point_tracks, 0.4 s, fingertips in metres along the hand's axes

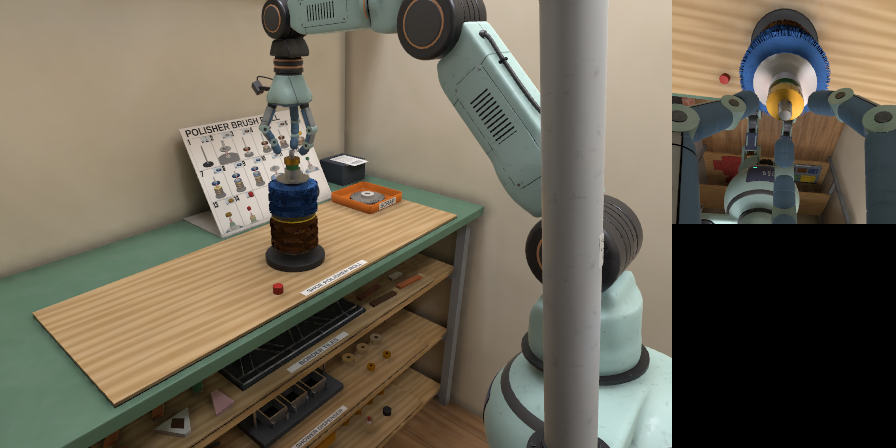R -95 -166 1031, 0 92 40, 91 -17 39, 44, tips 0 -30 146, 26 15 146, -26 16 147. Base. Camera 535, 0 -92 -40
0: (288.3, 87.5, 0.983)
1: (276.0, 146.9, 1.018)
2: (304.4, 143.8, 1.043)
3 thumb: (0.000, -0.030, 0.146)
4 index: (0.026, 0.015, 0.146)
5 middle: (-0.026, 0.016, 0.147)
base: (0.000, 0.000, 0.000)

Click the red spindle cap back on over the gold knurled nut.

0: (280.3, 75.8, 0.926)
1: (268.7, 139.7, 0.958)
2: (297.4, 135.6, 0.989)
3 thumb: (0.000, -0.031, 0.146)
4 index: (0.026, 0.015, 0.147)
5 middle: (-0.026, 0.015, 0.147)
